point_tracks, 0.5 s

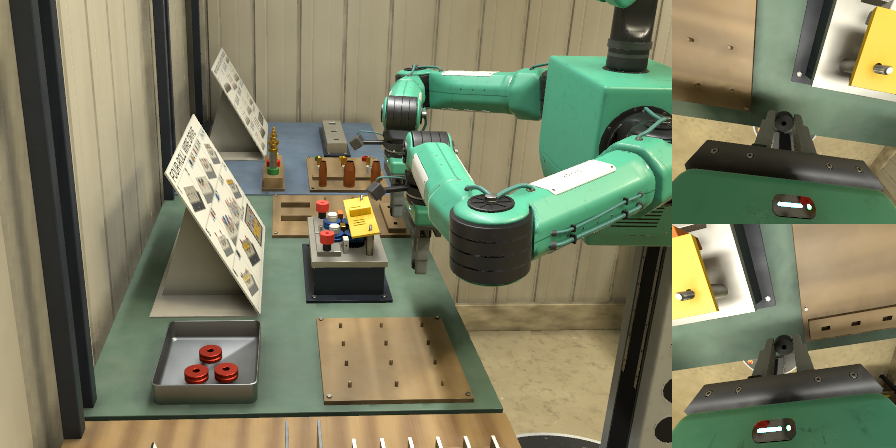R 129 -33 1636, -3 93 36, -7 -36 93, 26. L 150 71 1373, -3 93 36, -7 -36 93, 26. Base. Camera 633, 3 -93 -36
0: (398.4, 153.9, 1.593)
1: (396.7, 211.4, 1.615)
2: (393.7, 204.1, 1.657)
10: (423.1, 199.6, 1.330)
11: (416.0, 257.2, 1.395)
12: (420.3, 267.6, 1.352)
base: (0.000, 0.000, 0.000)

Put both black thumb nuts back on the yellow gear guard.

0: (383.5, 112.3, 1.530)
1: (381.6, 171.0, 1.564)
2: (380.3, 168.1, 1.582)
10: (402.0, 143.3, 1.318)
11: (397.1, 206.4, 1.370)
12: (398.7, 210.3, 1.352)
